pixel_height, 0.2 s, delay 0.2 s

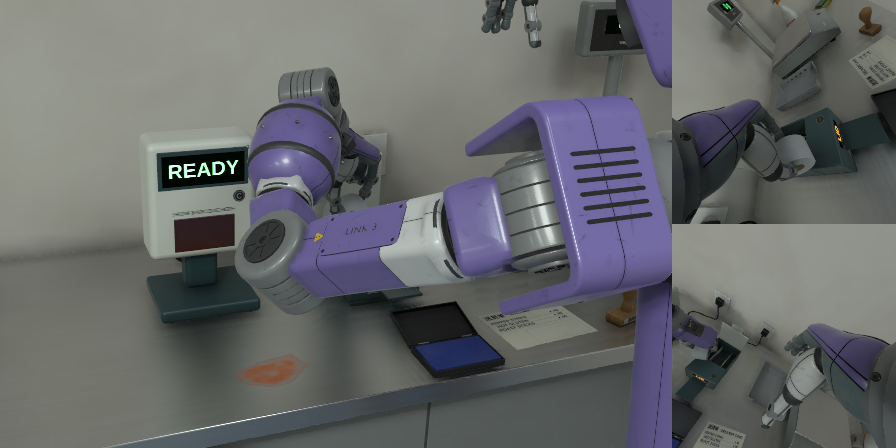R 257 205 1238, 0 100 0, -37 0 93, 96, tips 15 -12 123, 21 106 124, 4 106 125, -13 107 122. L 39 475 1248, -11 98 18, -72 4 -69, 24, tips 14 -19 124, 15 -71 125, 6 -45 63, -10 -43 55. Camera 628, 1 38 92, 100 -4 0

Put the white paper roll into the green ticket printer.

R511031422 L358193149506531508485t501486498i502514497m500500500r500500500
